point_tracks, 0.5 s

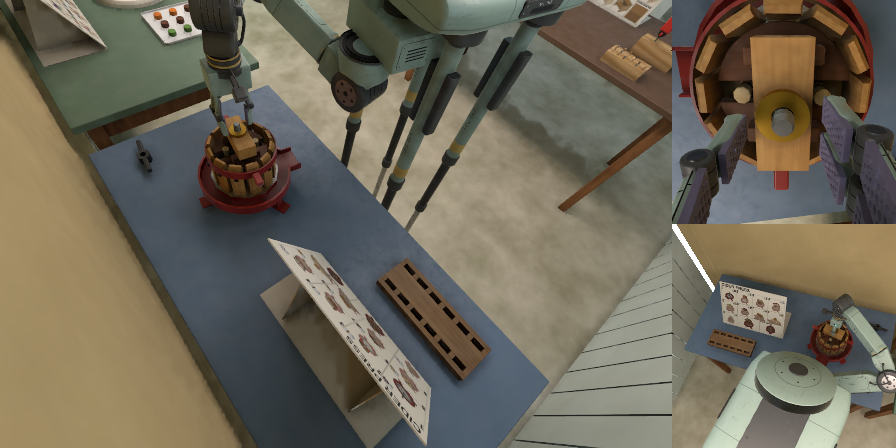R -231 -239 776, -12 50 86, -87 37 -33, 50. Base. Camera 840, 12 -49 -86
0: (225.8, 73.1, 0.673)
1: (248.8, 114.9, 0.788)
2: (219.3, 123.1, 0.765)
base: (0.000, 0.000, 0.000)

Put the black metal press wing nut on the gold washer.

0: (181.0, 55.2, 0.659)
1: (212.7, 99.8, 0.776)
2: (178.0, 108.7, 0.750)
